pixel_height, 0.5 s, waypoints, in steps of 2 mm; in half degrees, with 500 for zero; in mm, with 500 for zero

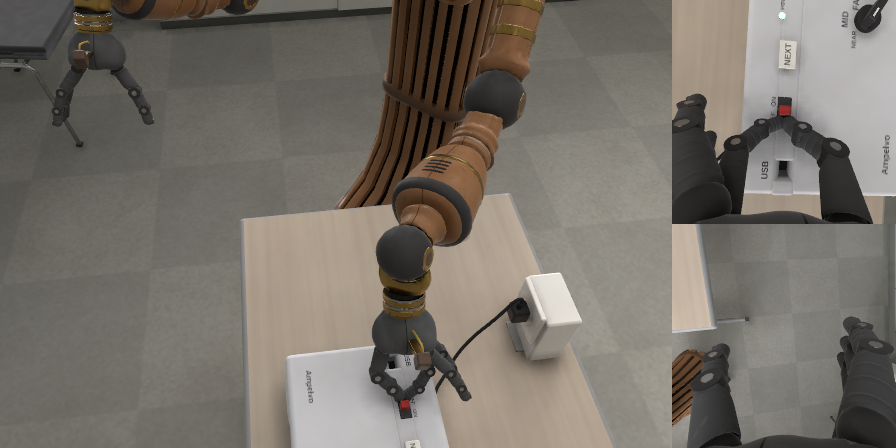R -415 685 797, -8 91 -40, -99 -13 -10, 126, tips 0 -75 145, 23 74 147, 0 74 147, -23 74 147. L 101 840 347, 4 88 -47, -99 -2 -12, 0, tips 0 7 143, 23 -89 139, 0 -6 146, -23 -88 139. Camera 1678, 0 78 62, 100 0 0

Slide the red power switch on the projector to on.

R103114496 L404396419500500500500t500491498i500510505m500513494r500510506
